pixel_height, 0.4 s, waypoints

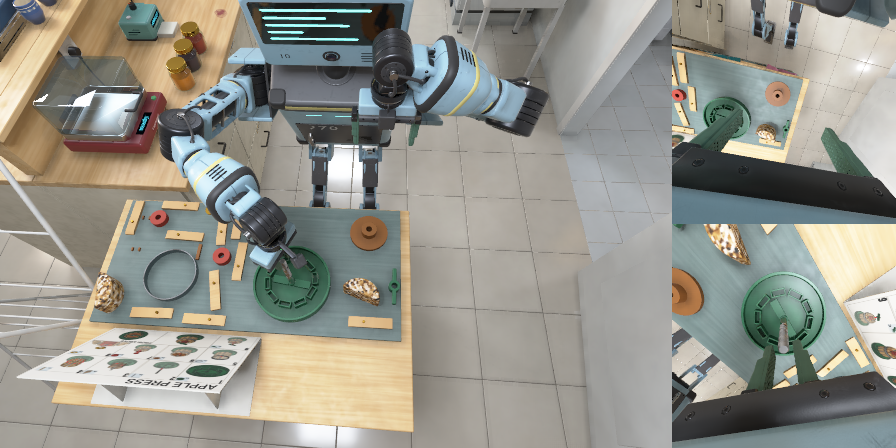R -169 847 337, -1 100 1, -48 0 -88, 25. L 78 654 545, 0 100 0, 100 0 -8, 110. Base. Camera 1051, -4 89 45, 100 4 0

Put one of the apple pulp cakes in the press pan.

R250256223494523496500 L383137396 B500500500
